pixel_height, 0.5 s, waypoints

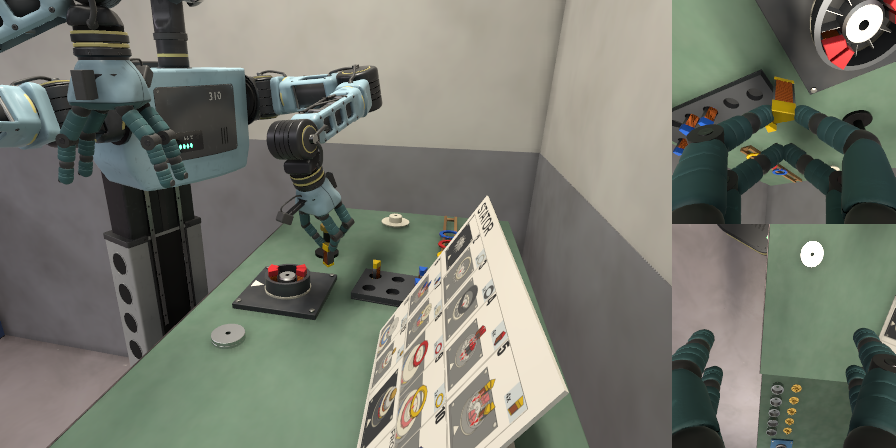R -269 131 537, 0 100 0, 99 0 -11, 112, tips 19 -66 131, 19 66 131, -19 66 131, -19 -66 131. L -5 322 784, 29 91 29, -71 1 70, 13, tips 19 15 130, 19 -15 131, -19 -6 127, -19 5 127. Base. Camera 451, 0 35 94, 100 0 0

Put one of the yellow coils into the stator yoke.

R123171321500500500500t500500500i500500500m500500500r500500500 L298239130501619500487t500485494i502525488m500513493r500487493 B500501500
